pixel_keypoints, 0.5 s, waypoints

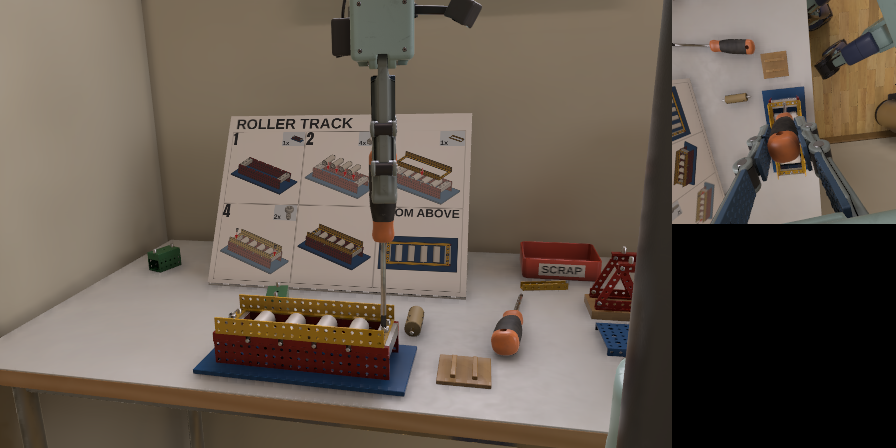R 52 -48 634, 3 97 25, -10 26 -96, 31. Base. Camera 347, -3 -97 -26

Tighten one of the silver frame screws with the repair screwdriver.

R545250500538418491556427510 B500500500
